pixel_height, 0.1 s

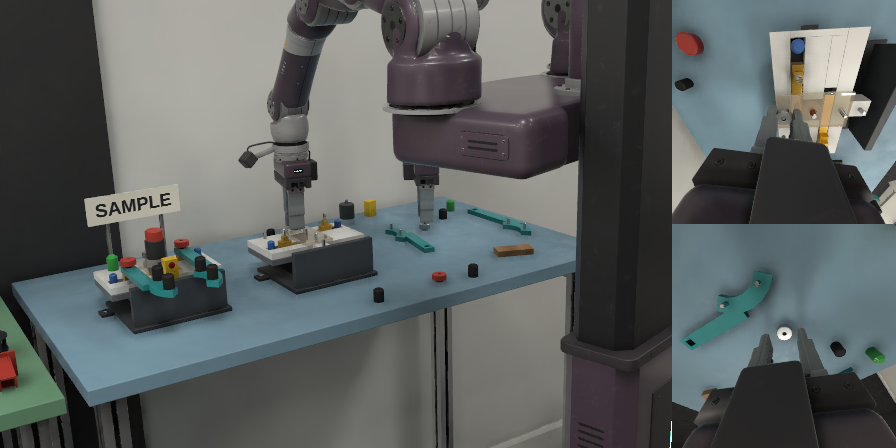R 168 491 1780, 0 100 1, 0 -1 100, 37. L -100 442 1593, -1 100 1, 29 1 -96, 21. Base. Camera 527, -1 27 96, 100 5 0

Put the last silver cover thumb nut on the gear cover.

R425213036 L294220085500511500479 B500500500
